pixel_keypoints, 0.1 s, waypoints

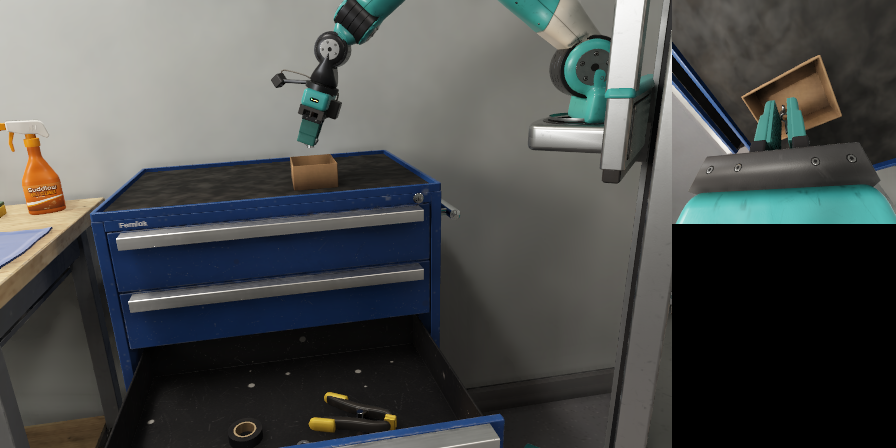R -61 -187 1080, -29 89 34, 17 -30 94, 12. Camera 639, -5 -95 -30

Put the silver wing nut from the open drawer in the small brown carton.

R486288506469371509471368503
